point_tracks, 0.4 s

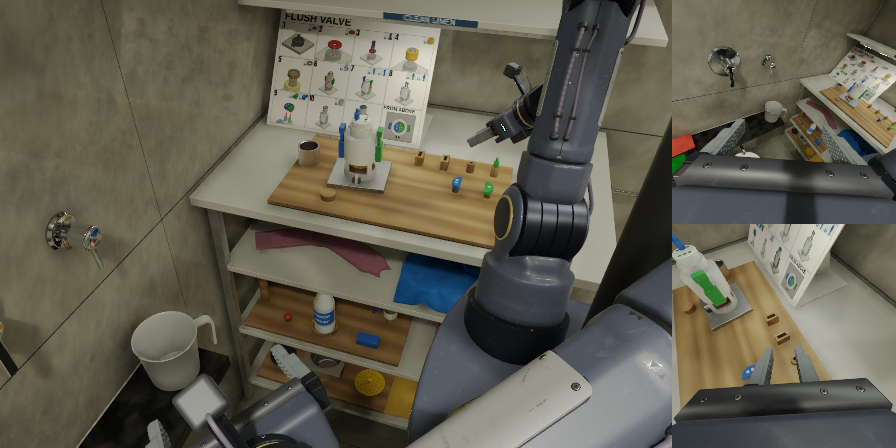R 311 -189 1166, -52 25 82, 67 -47 57, 30. L -99 152 469, -41 -16 90, 83 -47 30, 110. Base. Camera 707, -1 -78 -63
0: (521.7, 113.6, 1.068)
1: (471.4, 141.0, 1.151)
2: (483.4, 132.3, 1.180)
10: (262.2, 475.2, 0.361)
11: (286.0, 355.6, 0.489)
12: (153.4, 439.5, 0.449)
base: (0.000, 0.000, 0.000)

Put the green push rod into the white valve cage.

0: (546.4, 128.9, 1.078)
1: (496.5, 152.8, 1.170)
2: (510.3, 144.8, 1.195)
10: (262.5, 474.9, 0.361)
11: (286.2, 355.4, 0.489)
12: (153.6, 439.3, 0.450)
